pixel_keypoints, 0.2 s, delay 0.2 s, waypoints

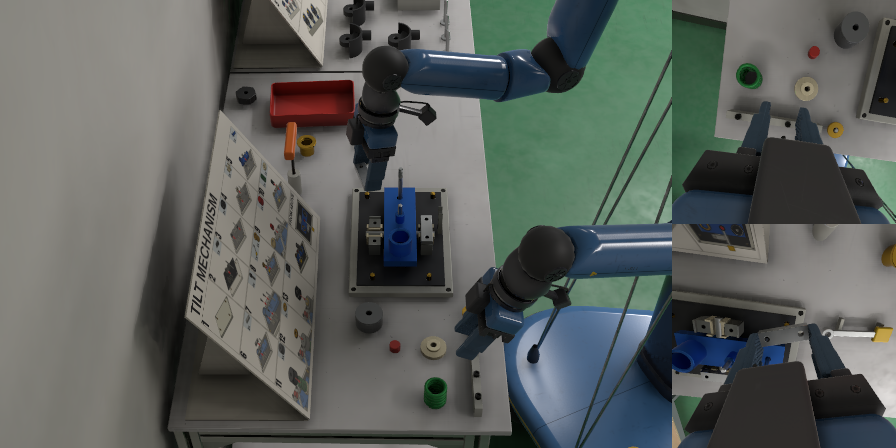R 56 -94 1713, -11 70 71, -28 -70 65, 60. L 199 176 1464, -39 61 69, 4 -74 67, 35. Base. Camera 1286, -4 -67 -74

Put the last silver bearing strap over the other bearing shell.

R551405460541501465540457463 L669605500628649500630693500 B500499500
